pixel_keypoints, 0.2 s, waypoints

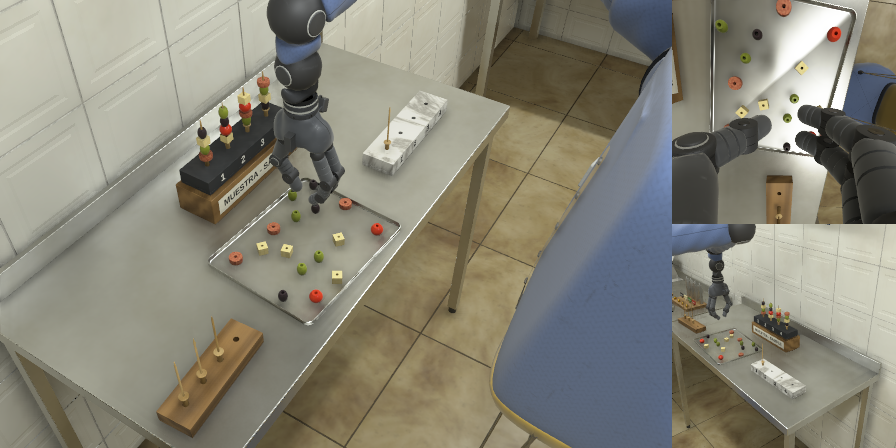R -54 -70 1315, 3 70 71, 87 34 -37, 25, tips 0 -25 176, 15 23 178, -15 23 178. Base. Camera 1070, 0 -71 -71

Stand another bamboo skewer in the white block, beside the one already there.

R451394473445464473464475475t500500500i500500500m500500500
